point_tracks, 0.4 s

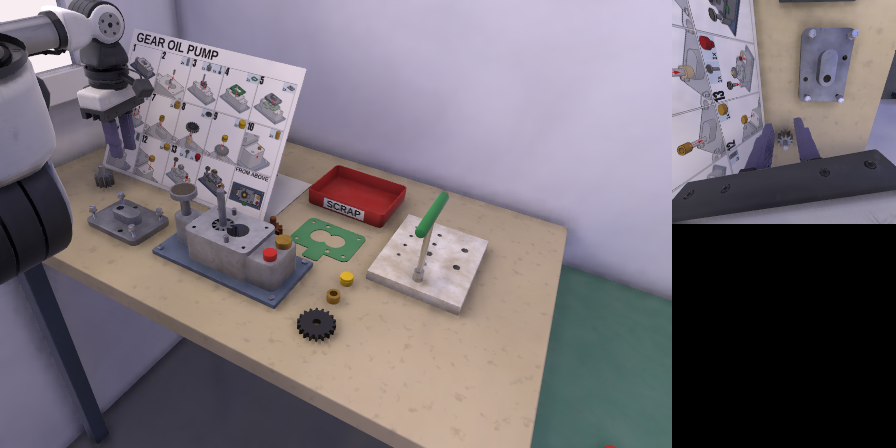R -404 -146 863, -8 82 57, -27 54 -80, 28. Base. Camera 517, 7 -81 -58
0: (108.7, 83.4, 0.794)
1: (129.9, 141.2, 0.882)
2: (113.7, 151.4, 0.844)
base: (0.000, 0.000, 0.000)

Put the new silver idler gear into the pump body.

0: (82.5, 90.9, 0.832)
1: (104.4, 145.3, 0.921)
2: (89.1, 155.5, 0.882)
